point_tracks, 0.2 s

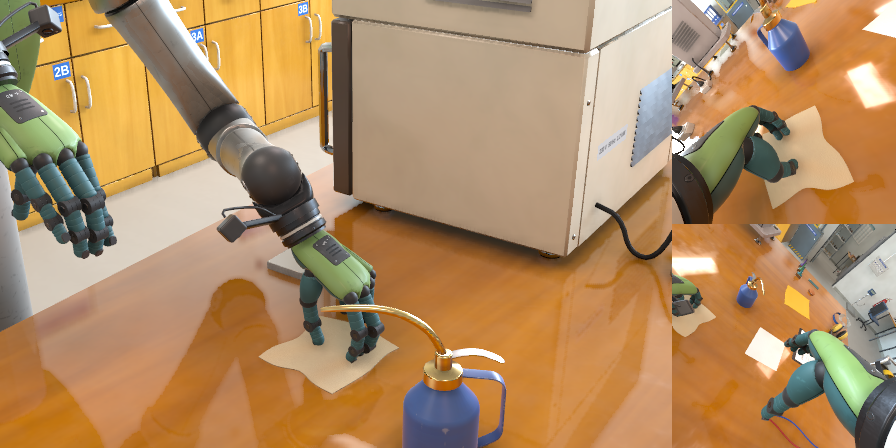R -267 -2 880, 1 91 43, 83 23 -51, 96, tips 15 -12 123, 21 106 124, 4 106 125, -13 107 122, -28 104 102. L 0 147 1133, 1 91 42, -83 -23 51, 40, tips 15 -20 124, 24 -75 125, 6 -75 125, -10 -41 66, -21 -40 59. Camera 630, -1 -91 -43
0: (40.8, 102.1, 0.829)
1: (20.0, 208.2, 0.909)
2: (101.3, 235.3, 0.850)
3: (0.015, -0.012, 0.123)
4: (0.021, 0.106, 0.124)
5: (0.004, 0.106, 0.125)
6: (-0.013, 0.107, 0.122)
7: (-0.028, 0.104, 0.102)
10: (334.3, 255.3, 1.082)
11: (315.4, 334.0, 1.148)
12: (355.4, 348.3, 1.117)
13: (0.015, -0.020, 0.124)
14: (0.024, -0.075, 0.125)
15: (0.006, -0.075, 0.125)
16: (-0.010, -0.041, 0.066)
17: (-0.021, -0.040, 0.059)

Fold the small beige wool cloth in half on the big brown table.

0: (41.2, 102.3, 0.829)
1: (20.3, 208.4, 0.909)
2: (101.6, 235.6, 0.850)
10: (334.2, 258.7, 1.084)
11: (321.3, 338.9, 1.146)
12: (347.5, 348.6, 1.126)
13: (0.016, -0.034, 0.121)
14: (0.023, -0.068, 0.125)
15: (0.006, -0.069, 0.124)
16: (-0.010, -0.041, 0.063)
17: (-0.021, -0.040, 0.056)
